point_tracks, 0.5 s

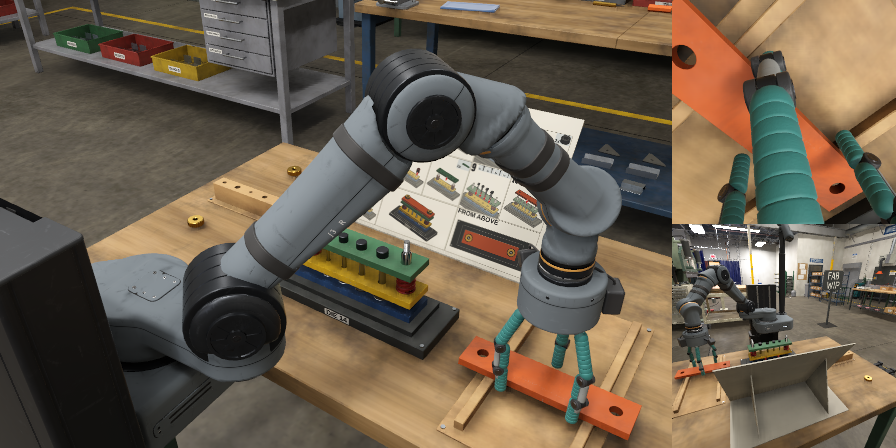R 287 225 857, 5 85 53, -59 45 -67, 99. Base. Camera 686, -3 -85 -53
0: (554.4, 319.0, 0.793)
1: (557.1, 359.5, 0.896)
2: (525.5, 413.2, 0.817)
base: (0.000, 0.000, 0.000)

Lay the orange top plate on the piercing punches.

0: (554.5, 319.3, 0.793)
1: (553.7, 365.7, 0.886)
2: (529.9, 406.3, 0.827)
